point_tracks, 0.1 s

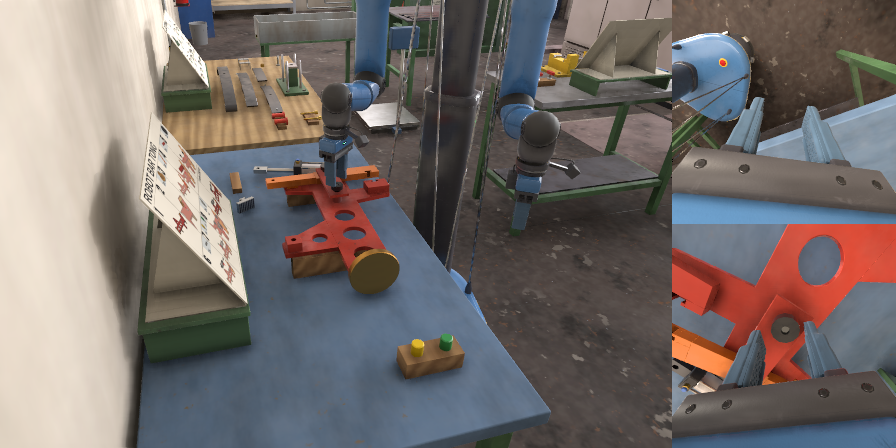R 1 -127 1367, 0 85 53, -52 46 -72, 46. L 434 -14 1179, 0 84 54, -34 50 -79, 46. Base. Camera 765, 0 -84 -54
0: (335.3, 135.6, 1.303)
1: (341.4, 172.0, 1.391)
2: (328.9, 181.4, 1.343)
10: (529.2, 171.4, 1.115)
11: (517.8, 224.1, 1.153)
12: (519.1, 210.3, 1.205)
base: (0.000, 0.000, 0.000)

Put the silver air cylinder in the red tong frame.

0: (335.2, 129.3, 1.319)
1: (341.9, 163.1, 1.422)
2: (327.4, 177.4, 1.346)
10: (529.1, 171.3, 1.115)
11: (517.7, 223.9, 1.153)
12: (519.1, 210.2, 1.205)
